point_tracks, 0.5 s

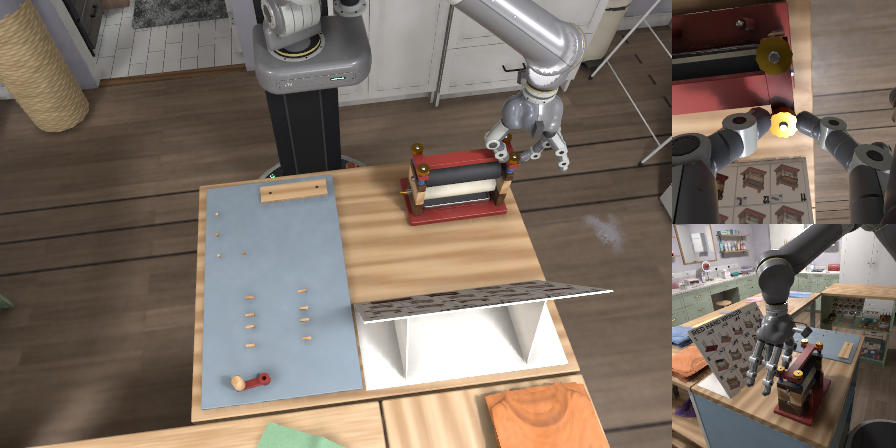R 390 -152 1106, 5 54 84, 100 1 -6, 20, tips 0 -23 175, 30 99 175, 0 20 177, -30 98 175. Base. Camera 1055, -4 -54 -84
0: (529.3, 113.7, 1.005)
1: (504.7, 153.5, 1.107)
2: (523.5, 153.5, 1.105)
3: (0.000, -0.023, 0.175)
4: (0.030, 0.099, 0.175)
5: (0.000, 0.020, 0.177)
6: (-0.030, 0.098, 0.175)
base: (0.000, 0.000, 0.000)

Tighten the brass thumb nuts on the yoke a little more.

0: (529.4, 113.7, 1.004)
1: (503.5, 153.5, 1.106)
2: (524.9, 153.6, 1.103)
3: (0.000, -0.027, 0.175)
5: (0.000, 0.023, 0.177)
6: (-0.030, 0.096, 0.176)
